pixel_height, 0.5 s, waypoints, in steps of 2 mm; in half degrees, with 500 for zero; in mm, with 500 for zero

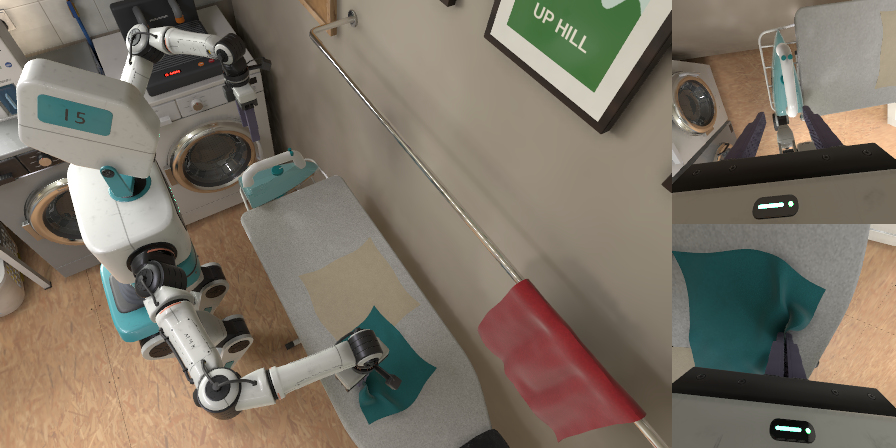R 59 1176 298, 0 100 0, -76 0 -65, 3. L -257 950 971, 5 99 -9, 47 -10 -88, 69. Camera 2069, 0 83 55, 100 0 0

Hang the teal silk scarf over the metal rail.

R369337533516508476501 L250129559
